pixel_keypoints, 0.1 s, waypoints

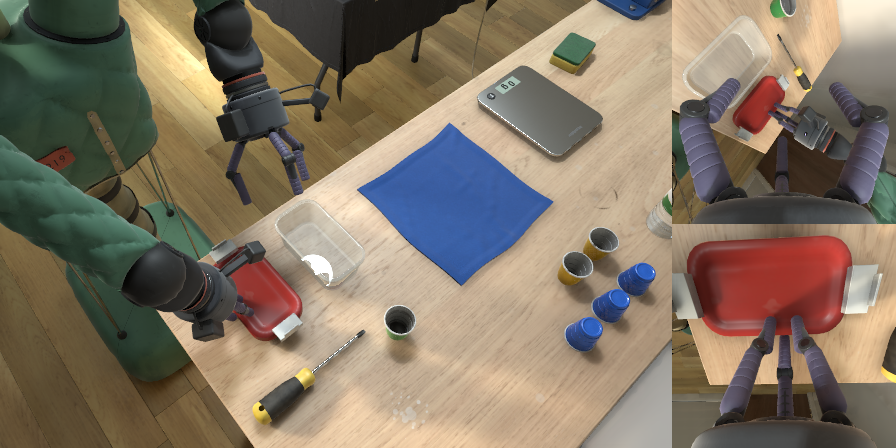R -158 137 842, 25 32 92, 92 21 -32, 21. L -76 -46 766, 31 92 25, 44 9 -89, 102. Camera 1690, 1 -54 -84

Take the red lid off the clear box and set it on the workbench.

R367604502387618505417632499 L418336501464456500435451500
